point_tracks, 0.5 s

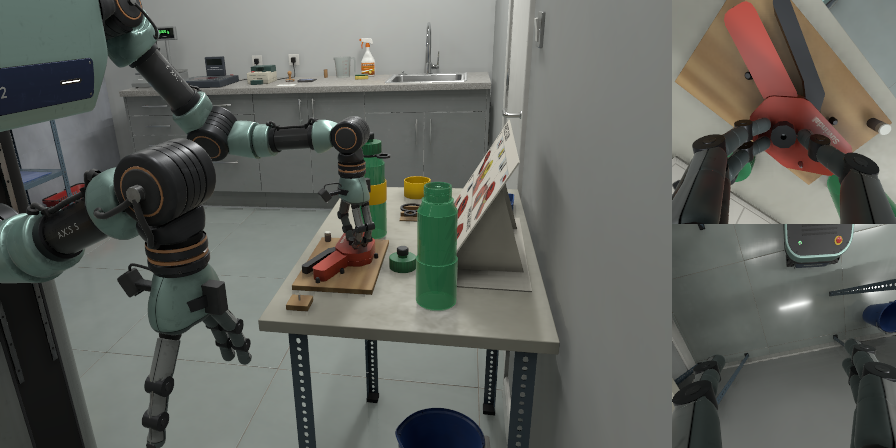R -148 178 601, 5 93 35, 37 -35 86, 126, tips 0 -75 146, 12 74 147, -12 74 147. L 42 32 1241, 5 93 35, -47 -29 83, 29, tips 0 23 145, 12 -22 146, -12 -23 147. Base. Camera 536, -5 -93 -36
0: (183.2, 288.4, 0.559)
1: (155.4, 431.8, 0.538)
2: (234.6, 350.2, 0.664)
3: (0.000, -0.075, 0.146)
4: (0.012, 0.074, 0.147)
5: (-0.012, 0.074, 0.147)
10: (351.6, 186.0, 1.198)
11: (348.3, 233.8, 1.261)
12: (359.1, 240.6, 1.220)
13: (0.000, 0.023, 0.145)
14: (0.012, -0.022, 0.146)
15: (-0.012, -0.023, 0.147)
base: (0.000, 0.000, 0.000)

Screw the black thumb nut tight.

0: (183.1, 288.2, 0.559)
1: (155.3, 431.5, 0.538)
2: (234.5, 350.0, 0.664)
10: (350.9, 185.9, 1.198)
11: (342.1, 237.4, 1.242)
12: (364.0, 236.8, 1.239)
13: (0.000, 0.024, 0.145)
14: (0.012, -0.023, 0.146)
